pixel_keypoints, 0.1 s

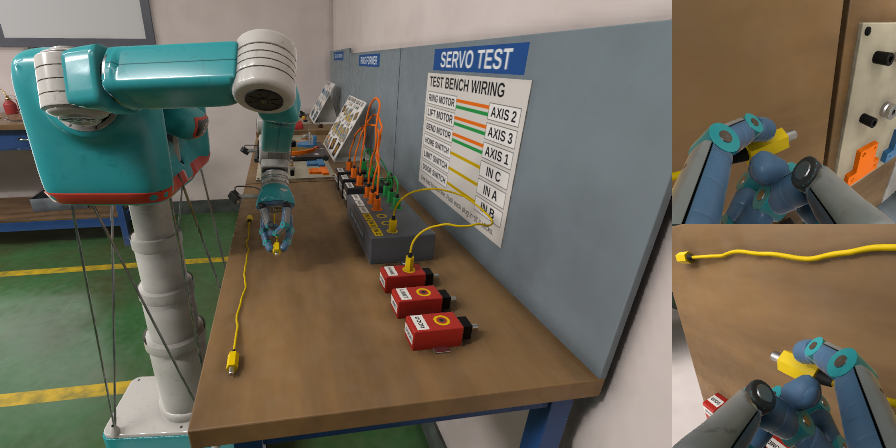R -125 41 806, 6 97 -25, 64 16 75, 0, tips 0 26 78, 18 0 126, 0 19 126, 16 0 91. L -216 -182 1335, -7 56 82, -79 -54 30, 0, tips 0 -26 79, 17 0 125, 0 -18 123, 15 0 92. Base. Camera 1256, 0 -92 -39

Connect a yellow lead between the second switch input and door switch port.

R440432459436517474444517474t500497507i490500496m500490496r505500490 L436370486436412481441416480t500503506i489500495m500511495r503500492
